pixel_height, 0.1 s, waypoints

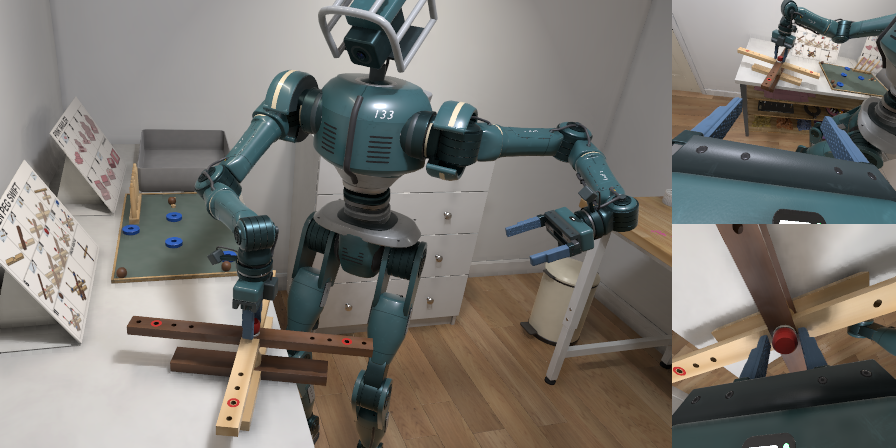R -103 676 884, 0 100 0, 17 0 99, 40. L 435 494 984, -92 37 -12, -13 0 99, 110. Base. Camera 796, 4 44 90, 100 -10 0

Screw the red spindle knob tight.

R251324120500423500500 L522243302500500500500 B500500500
